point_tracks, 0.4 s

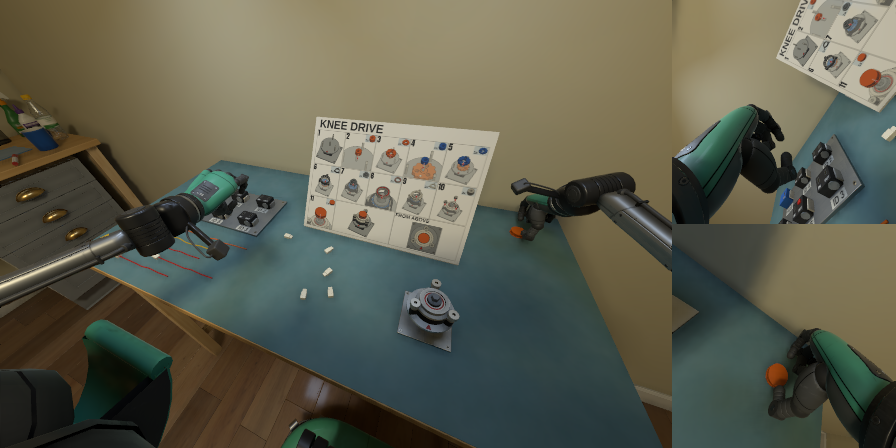R 493 12 598, 5 73 68, 39 -64 66, 28, tips 16 17 107, 16 77 107, 6 43 74, -10 41 66, -22 39 59. L -239 -65 550, -5 4 100, -49 87 -6, 9, tips 18 -30 107, 18 -64 108, 6 -44 74, -10 -40 66, -21 -39 59. Base. Head 22 36. Camera 453, -5 -74 -68
0: (546.4, 190.3, 0.516)
1: (521.3, 233.7, 0.582)
2: (518.4, 221.8, 0.614)
3: (0.016, 0.017, 0.107)
4: (0.016, 0.077, 0.107)
5: (0.006, 0.043, 0.074)
6: (-0.010, 0.041, 0.066)
7: (-0.022, 0.039, 0.059)
10: (213.6, 186.6, 0.430)
11: (234.7, 201.8, 0.549)
12: (240.7, 191.6, 0.550)
13: (0.018, -0.030, 0.107)
14: (0.018, -0.064, 0.108)
15: (0.006, -0.044, 0.074)
16: (-0.010, -0.040, 0.066)
17: (-0.021, -0.039, 0.059)
base: (0.000, 0.000, 0.000)
head: (0.384, 0.627)

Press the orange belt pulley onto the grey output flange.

0: (545.4, 193.8, 0.522)
1: (520.6, 236.5, 0.587)
2: (517.8, 224.6, 0.619)
3: (0.016, 0.016, 0.107)
7: (-0.021, 0.040, 0.059)
10: (213.6, 186.6, 0.430)
11: (234.7, 201.7, 0.549)
12: (240.7, 191.7, 0.550)
16: (-0.010, -0.041, 0.065)
